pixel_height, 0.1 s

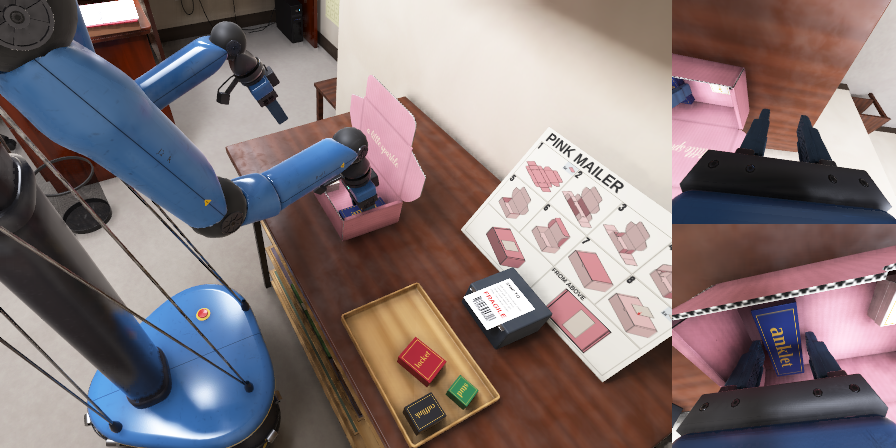R 92 738 685, 22 97 10, -42 0 91, 59. L -131 606 896, 38 90 18, -43 0 91, 40. Base. Camera 764, 2 76 65, 100 -3 0

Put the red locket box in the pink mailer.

R363208025500500500500 L277112158500500500500 B500500500
